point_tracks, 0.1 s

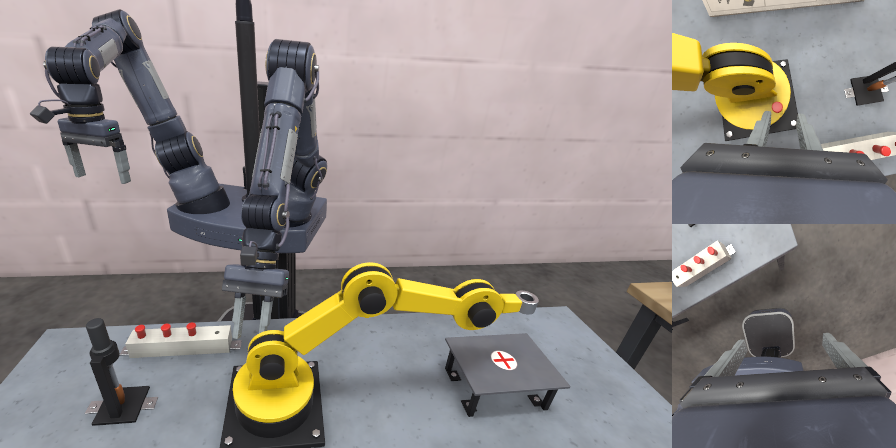R -529 -112 794, -5 89 45, -97 -15 18, 110. L -159 201 649, -11 99 -8, -99 -10 9, 36. Base. Camera 593, 5 -89 -45
0: (86.6, 119.0, 0.740)
1: (125.8, 176.9, 0.782)
2: (76.8, 169.9, 0.806)
10: (257.2, 266.8, 0.659)
11: (234.3, 329.9, 0.651)
12: (263.9, 333.8, 0.647)
base: (0.000, 0.000, 0.000)

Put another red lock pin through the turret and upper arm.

0: (86.2, 119.2, 0.739)
1: (125.5, 177.1, 0.782)
2: (76.5, 170.1, 0.805)
10: (234.9, 262.8, 0.658)
11: (216.1, 323.9, 0.667)
12: (245.5, 326.8, 0.665)
